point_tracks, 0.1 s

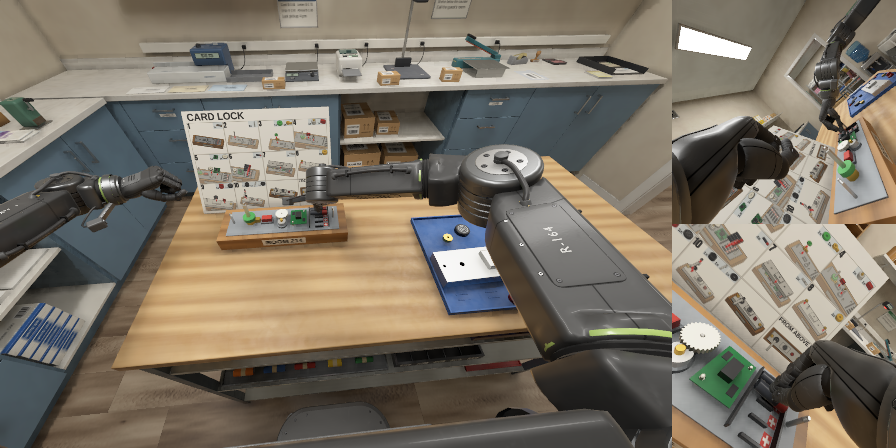R -51 -45 672, -1 61 79, -9 -79 61, 0, tips 12 35 104, 19 40 105, 5 42 104, -8 35 49, -18 34 44. L -365 -73 570, 59 23 77, -67 68 31, 0, tips 29 -54 85, 17 -35 54, 4 -34 54, -8 -32 49, -19 -32 46. Base. Head -5 48. Camera 547, 0 -67 -74
0: (314.9, 175.0, 0.577)
1: (317.5, 209.9, 0.666)
2: (317.2, 204.7, 0.678)
3: (0.012, 0.035, 0.104)
4: (0.019, 0.040, 0.105)
5: (0.005, 0.042, 0.104)
6: (-0.008, 0.035, 0.049)
7: (-0.018, 0.034, 0.044)
10: (121.6, 173.6, 0.477)
11: (183.4, 195.9, 0.573)
12: (187.3, 190.0, 0.567)
13: (0.029, -0.054, 0.085)
14: (0.017, -0.035, 0.054)
15: (0.004, -0.034, 0.054)
16: (-0.008, -0.032, 0.049)
17: (-0.019, -0.032, 0.046)
base: (0.000, 0.000, 0.000)
head: (-0.086, 0.838)

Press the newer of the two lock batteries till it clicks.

0: (314.6, 176.8, 0.580)
1: (317.1, 211.3, 0.669)
2: (316.9, 206.1, 0.681)
3: (0.013, 0.043, 0.101)
4: (0.018, 0.036, 0.103)
5: (0.005, 0.040, 0.104)
6: (-0.009, 0.035, 0.048)
7: (-0.018, 0.034, 0.045)
10: (121.8, 173.5, 0.478)
11: (183.6, 195.9, 0.574)
12: (187.4, 190.0, 0.568)
13: (0.029, -0.055, 0.085)
14: (0.017, -0.035, 0.053)
16: (-0.008, -0.032, 0.050)
17: (-0.018, -0.031, 0.046)
